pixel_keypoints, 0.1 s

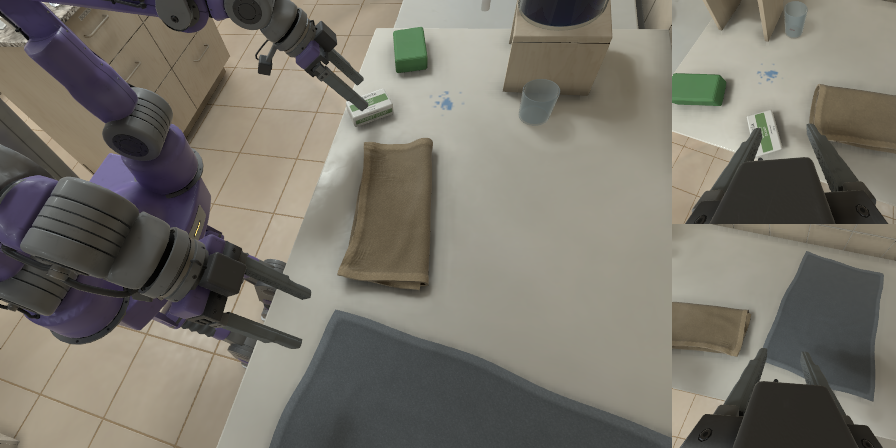R -49 109 480, 71 44 54, -15 86 -49, 49. L 41 -244 739, 69 38 61, 7 81 -58, 65. Camera 594, -18 -52 -84

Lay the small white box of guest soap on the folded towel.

R361597440458612461444700459 L485224493528319509519274512
